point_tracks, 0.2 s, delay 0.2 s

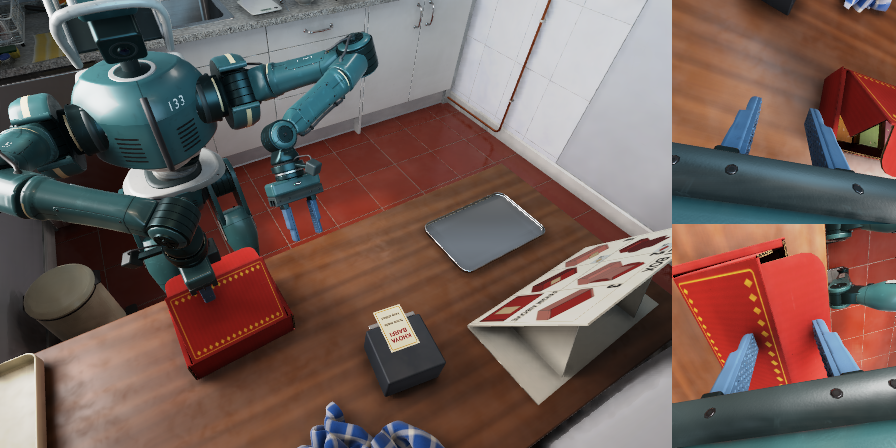R -257 112 733, -9 55 83, -50 -75 44, 57. L -64 16 827, 26 94 20, -84 33 -44, 45. Base. Camera 1637, 1 -66 -75
0: (187.6, 250.9, 0.633)
1: (209.0, 297.7, 0.716)
2: (195.1, 265.3, 0.750)
10: (290.0, 177.0, 0.804)
11: (292.4, 235.3, 0.813)
12: (318.5, 225.3, 0.842)
base: (0.000, 0.000, 0.000)

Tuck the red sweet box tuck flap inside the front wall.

0: (186.3, 247.9, 0.645)
1: (208.9, 296.6, 0.723)
2: (195.5, 265.7, 0.760)
10: (319.4, 190.4, 0.747)
11: (307.6, 250.3, 0.778)
12: (341.4, 238.2, 0.816)
